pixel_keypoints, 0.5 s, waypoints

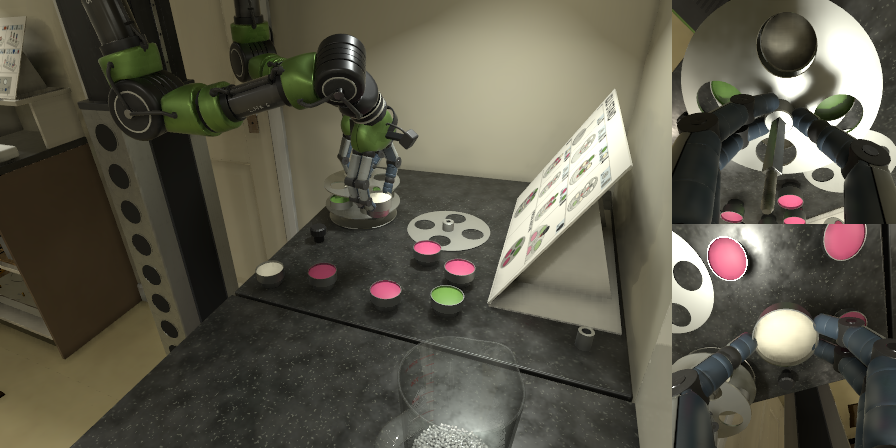R 72 -52 789, 9 88 47, -65 40 -64, 45, tips 0 -31 145, 12 32 146, -12 30 147. L 60 -118 1018, 4 90 44, 95 -18 27, 12, tips 0 14 145, 12 -13 145, -12 -18 146. Base. Camera 1353, -7 -88 -48

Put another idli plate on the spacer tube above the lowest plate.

R535355499547447493530462505t500511498i500490498m500491498 L524343499538418504512424496t500515500i500482501m500486500 B500500500
